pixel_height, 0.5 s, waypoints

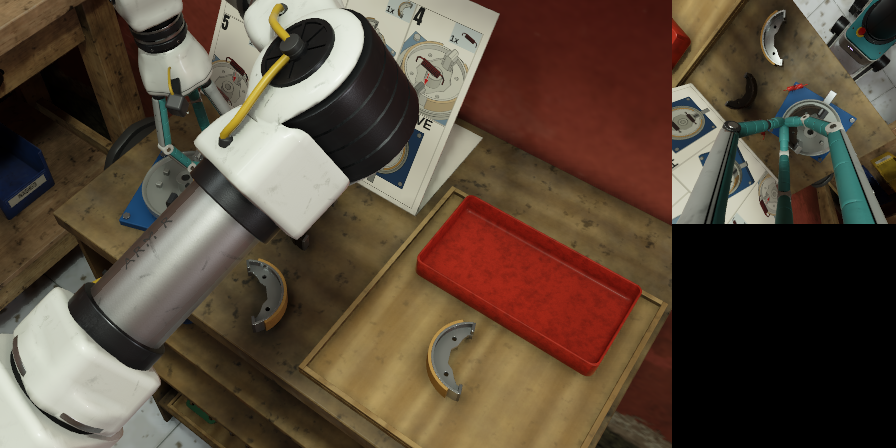R -159 747 650, 17 98 -6, -94 18 30, 0, tips 0 -5 200, 5 4 200, -7 4 200. Base. Camera 858, 0 81 59, 100 0 0

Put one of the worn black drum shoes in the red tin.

R283179074500521498525t500486500i511506500m490505500
